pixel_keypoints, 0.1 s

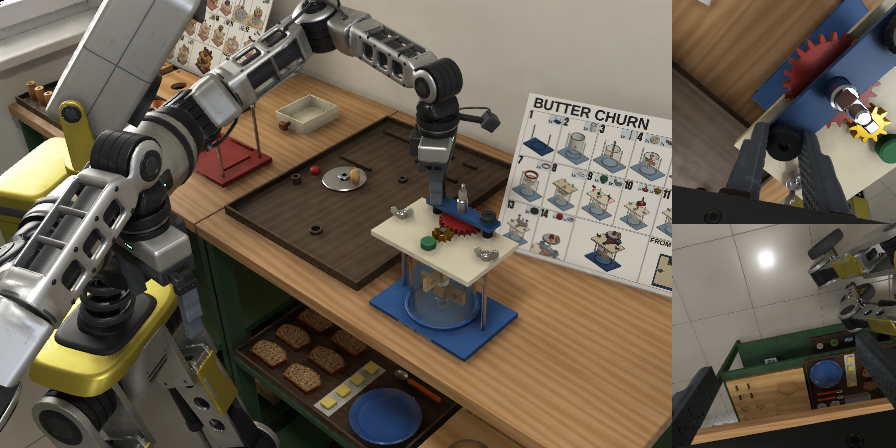R -212 100 989, 7 81 58, -71 -37 60, 110. L 175 -54 1372, 8 81 58, -25 58 -78, 25. Base. Camera 970, -7 -81 -58

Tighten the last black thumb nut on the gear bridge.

R309502500 L600361501597461502601443499 B500500500
